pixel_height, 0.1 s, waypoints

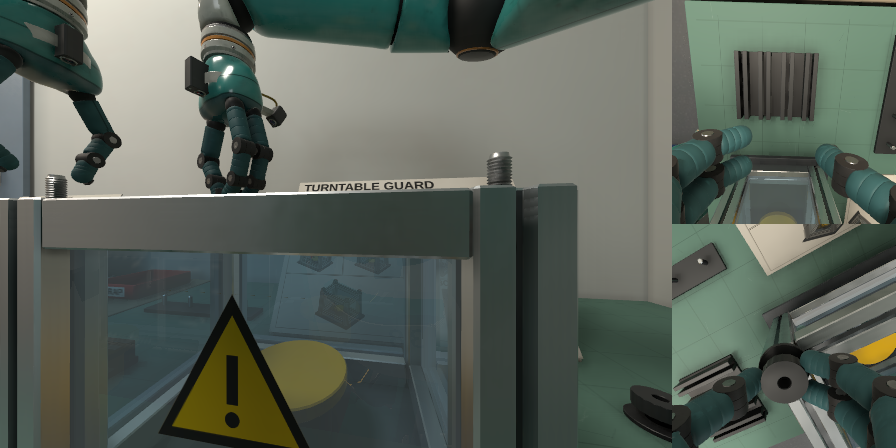R -129 -41 271, 0 100 1, 83 0 -56, 24, tips 0 -22 145, 12 19 146, -12 19 146. L -302 -63 232, 0 100 -1, 19 1 98, 43, tips 0 31 145, 12 -30 146, -12 -30 146. Base. Head -17 0. Camera 174, 0 0 100, 100 0 0

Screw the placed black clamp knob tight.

R229189215500539500485t500507498i500496499m500496499 L043163236500501500499t500501500i500501500m500501500 B499500500 E501500
